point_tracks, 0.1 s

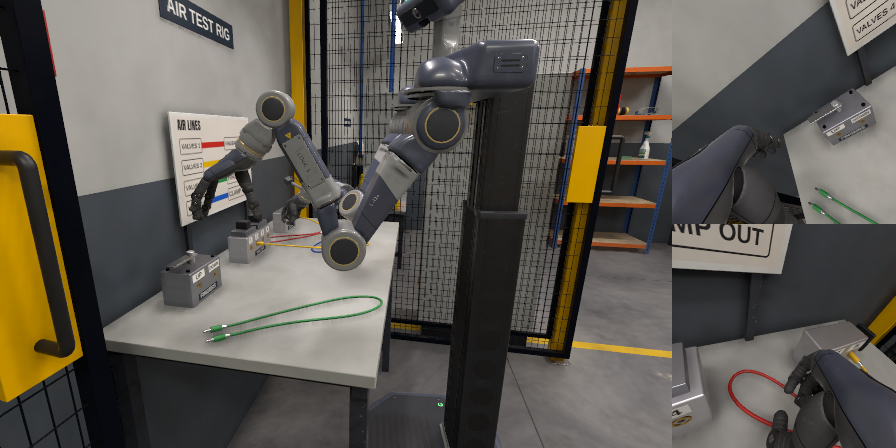R -200 3 1415, -30 95 6, -51 -21 83, 11, tips 18 28 106, 17 66 108, 7 44 74, -10 40 66, -22 39 59. L -224 -23 746, 0 97 26, 100 2 -9, 96, tips 15 12 123, 21 -106 124, 4 -106 125, -13 -107 122, -28 -104 102. Base. Camera 430, 0 -97 -26
0: (293.8, 195.1, 1.408)
1: (286.6, 224.7, 1.402)
2: (283.5, 223.0, 1.428)
3: (0.018, 0.028, 0.106)
4: (0.017, 0.066, 0.108)
5: (0.007, 0.044, 0.074)
6: (-0.010, 0.040, 0.066)
7: (-0.022, 0.039, 0.059)
10: (224.0, 154.1, 0.715)
11: (255.6, 212.4, 0.741)
12: (202.2, 211.5, 0.751)
13: (0.015, 0.012, 0.123)
14: (0.021, -0.106, 0.124)
15: (0.004, -0.106, 0.125)
16: (-0.013, -0.107, 0.122)
17: (-0.028, -0.104, 0.102)
base: (0.000, 0.000, 0.000)

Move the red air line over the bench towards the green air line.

0: (291.5, 202.5, 1.403)
1: (284.1, 232.1, 1.395)
2: (280.7, 230.3, 1.421)
3: (0.017, 0.028, 0.106)
4: (0.018, 0.066, 0.107)
6: (-0.010, 0.040, 0.065)
7: (-0.021, 0.039, 0.059)
10: (224.0, 154.2, 0.715)
11: (255.5, 212.5, 0.741)
12: (202.2, 211.5, 0.751)
